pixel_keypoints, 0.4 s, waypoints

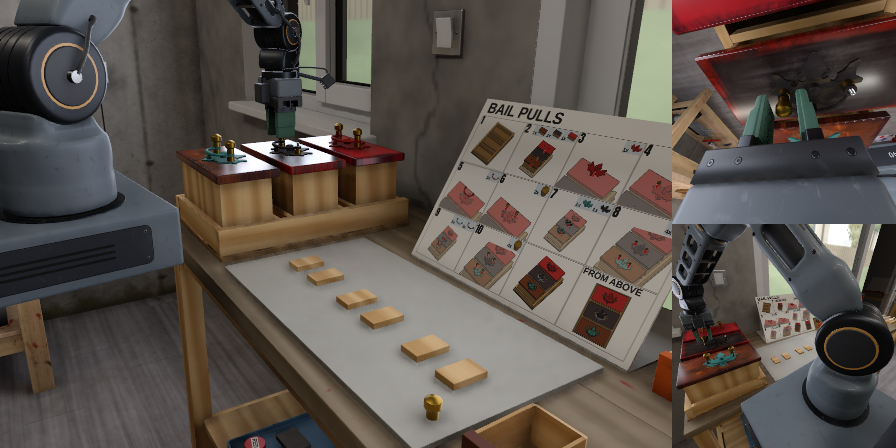R -111 -190 1161, 0 95 32, 50 28 -82, 29. Base. Camera 376, 0 -95 -32

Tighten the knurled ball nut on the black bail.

R443267499441358488448359512 B500500500
